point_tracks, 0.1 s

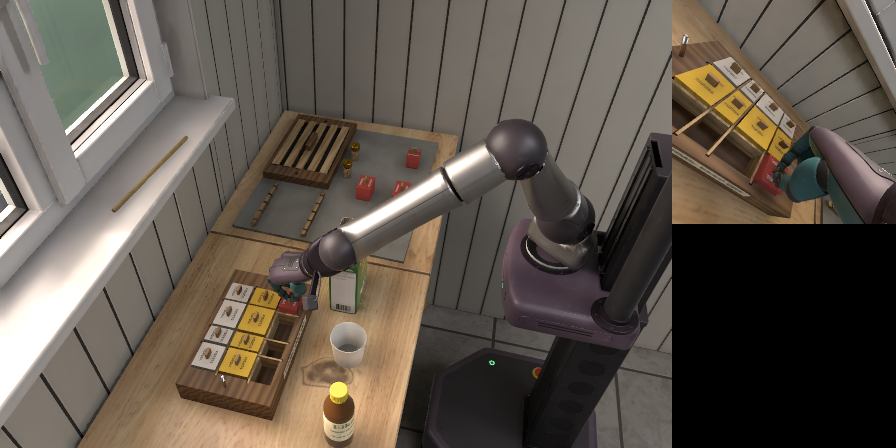R -99 154 1233, 4 58 82, -96 -21 19, 0, tips 16 38 124, 17 55 125, 7 45 63, -10 43 56, -22 42 51. Base. Camera 1052, -1 -72 -69
0: (282.8, 266.0, 1.135)
1: (293.4, 295.9, 1.231)
2: (284.6, 293.7, 1.235)
3: (0.016, 0.038, 0.124)
4: (0.017, 0.055, 0.125)
5: (0.007, 0.045, 0.063)
6: (-0.010, 0.043, 0.056)
7: (-0.022, 0.042, 0.051)
base: (0.000, 0.000, 0.000)

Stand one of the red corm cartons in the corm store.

0: (283.2, 269.8, 1.142)
1: (293.6, 299.2, 1.238)
2: (284.9, 297.1, 1.242)
3: (0.016, 0.039, 0.123)
4: (0.017, 0.054, 0.125)
5: (0.007, 0.044, 0.064)
6: (-0.010, 0.042, 0.056)
7: (-0.021, 0.041, 0.051)
